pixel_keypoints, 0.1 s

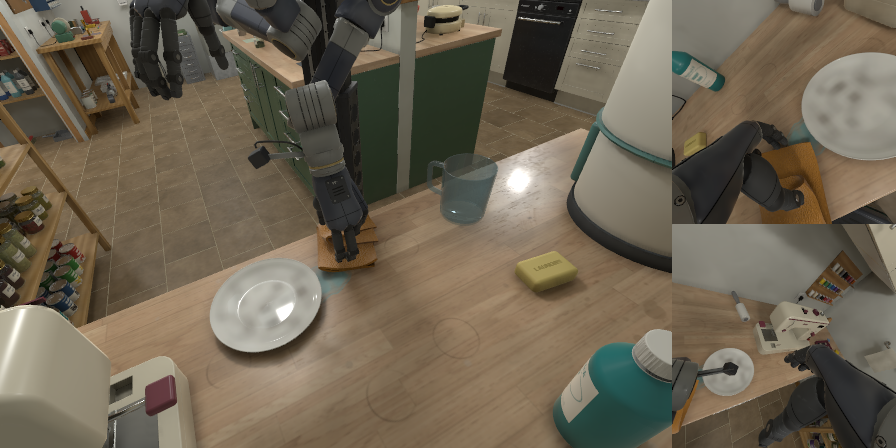R -195 -214 468, 10 75 65, -33 64 -69, 96, tips 15 -12 123, 21 106 124, 4 106 125, -13 107 122, -28 104 102. L -6 24 620, -3 54 84, -45 -76 47, 71, tips 15 -4 125, 24 -90 126, 6 -91 125, -10 -41 66, -21 -39 60. Camera 487, -10 -75 -65

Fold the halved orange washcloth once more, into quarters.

R326128500 L507478451497502459511552480t500488500i500510500m500512500r500500500l500500501
